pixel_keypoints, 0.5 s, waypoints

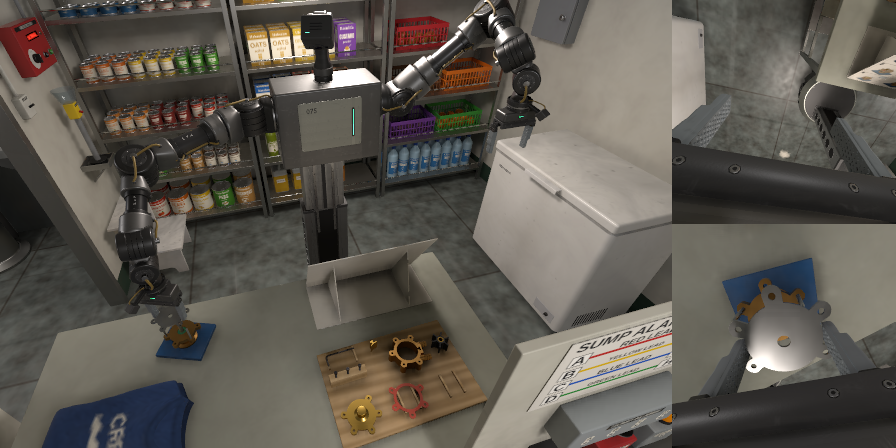R -508 276 1084, 3 78 63, -99 -5 11, 80. L 546 -250 1138, 4 78 63, -97 18 -17, 110. Base. Camera 1023, -4 -78 -63

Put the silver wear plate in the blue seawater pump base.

R326599506353640506326636506 L679328500 B500500499
